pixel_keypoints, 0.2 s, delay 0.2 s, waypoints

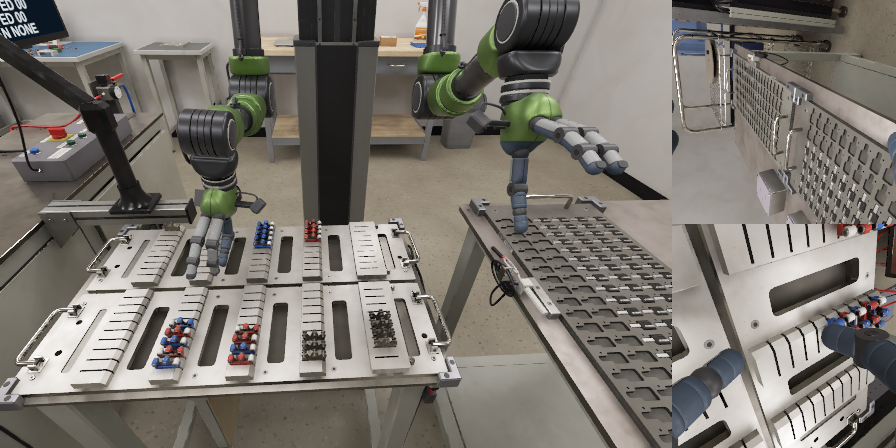R -224 72 601, -10 99 8, -2 8 -100, 69, tips 0 -34 145, 12 31 147, -12 74 147. L 268 -33 395, 5 91 -42, -5 42 91, 126, tips 0 75 145, 12 -74 147, -12 -74 147. Base. Camera 512, 2 -80 -61

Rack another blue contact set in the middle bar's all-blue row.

R342488391350580413365599430t500500500i500500500m500500500 L687345497682496500763407498i500500500m500500500 B500500500
